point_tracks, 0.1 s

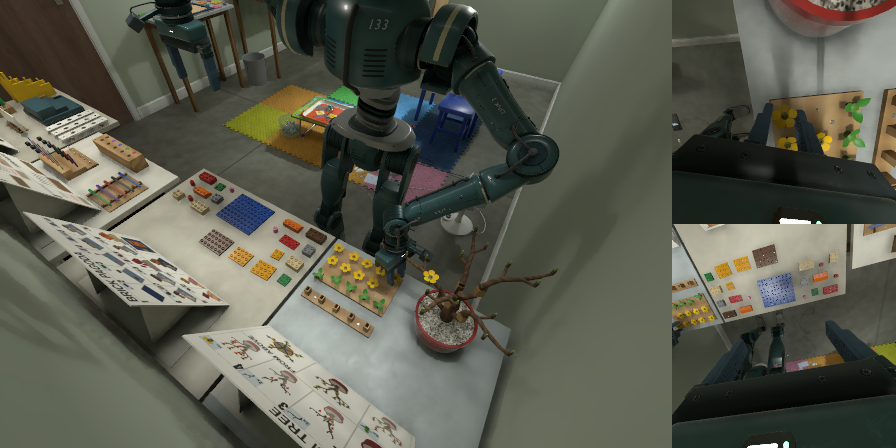R -334 -351 727, -1 65 76, -83 -42 36, 110. L 171 152 859, 13 76 64, -78 47 -41, 31. Base. Camera 779, 1 -65 -76
0: (177.6, 19.8, 0.636)
1: (215.5, 84.6, 0.704)
2: (179.6, 71.1, 0.751)
10: (394.9, 246.2, 0.783)
11: (388.5, 281.1, 0.849)
12: (401.1, 271.3, 0.870)
base: (0.000, 0.000, 0.000)

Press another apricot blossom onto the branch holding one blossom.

0: (177.6, 19.8, 0.637)
1: (215.5, 84.6, 0.704)
2: (179.6, 71.0, 0.751)
10: (396.3, 239.7, 0.763)
11: (389.9, 275.6, 0.829)
12: (402.0, 266.7, 0.848)
